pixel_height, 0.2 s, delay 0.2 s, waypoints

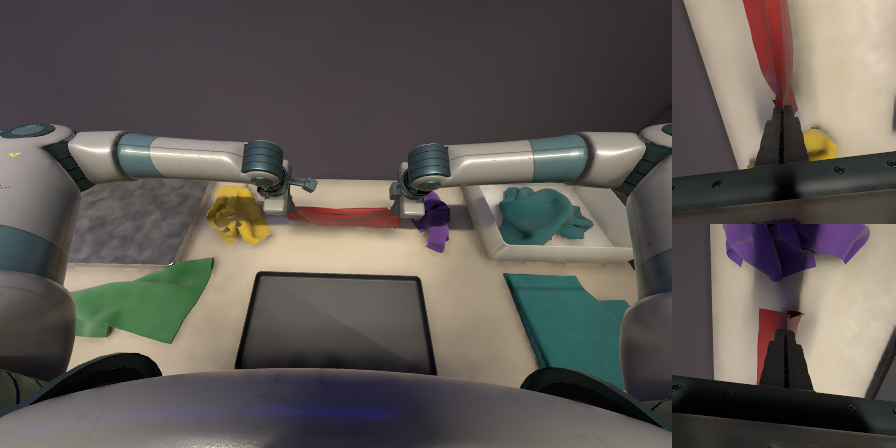R 175 553 429, 1 94 34, -3 35 -94, 2. L -135 555 439, 1 94 34, -3 34 -94, 2. Base. Camera 677, 0 83 56, 100 0 0

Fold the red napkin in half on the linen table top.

R393233075518500499499 L289230075519500499498 B500500500
